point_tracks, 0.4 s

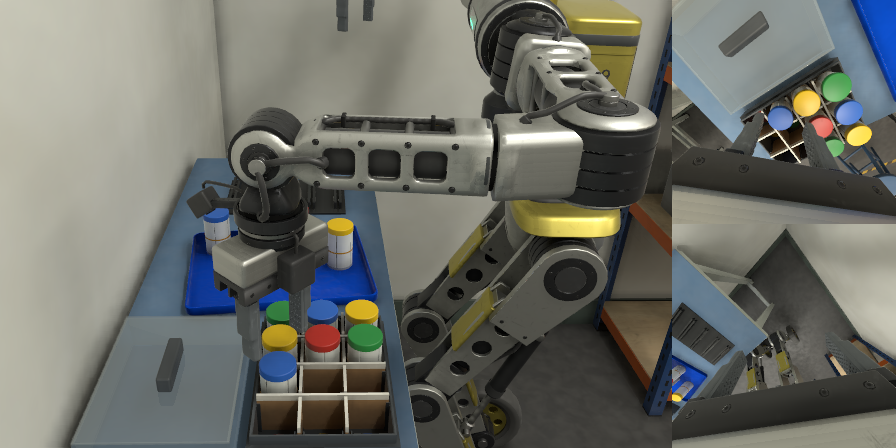R 42 -429 1323, -1 87 49, 47 -43 77, 110. L -63 115 665, -1 88 48, 69 -34 64, 54. Base. Camera 533, 1 -87 -48
0: (356.2, -42.7, 1.264)
1: (340.7, 24.6, 1.272)
2: (368.0, 13.7, 1.373)
10: (270.8, 233.1, 0.607)
11: (300.5, 316.4, 0.688)
12: (247.4, 348.1, 0.641)
base: (0.000, 0.000, 0.000)

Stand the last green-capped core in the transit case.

0: (356.1, -42.6, 1.265)
1: (340.6, 24.6, 1.273)
2: (368.0, 13.7, 1.373)
10: (263.3, 190.4, 0.677)
11: (291.3, 270.7, 0.758)
12: (242.8, 296.2, 0.711)
